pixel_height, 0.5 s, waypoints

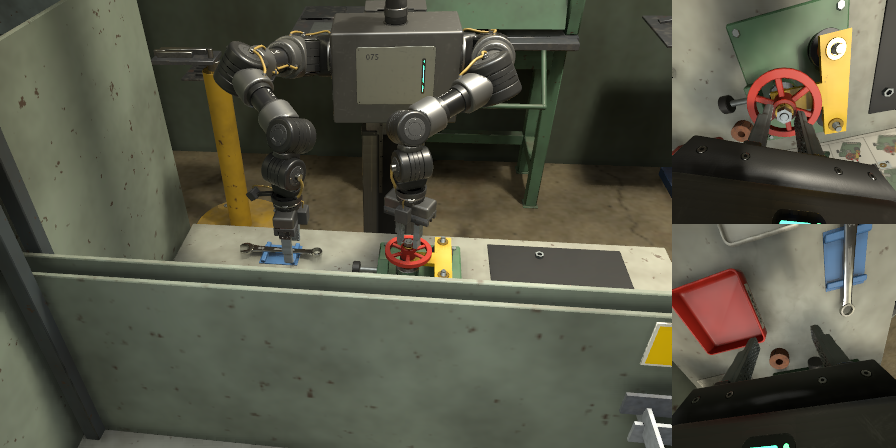R -139 870 1076, 0 100 0, 14 0 99, 72. L 135 872 1090, 0 100 0, 84 0 -54, 31. Camera 1019, -2 60 80, 100 4 0

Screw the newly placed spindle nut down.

R291246149 L408239146500481500469
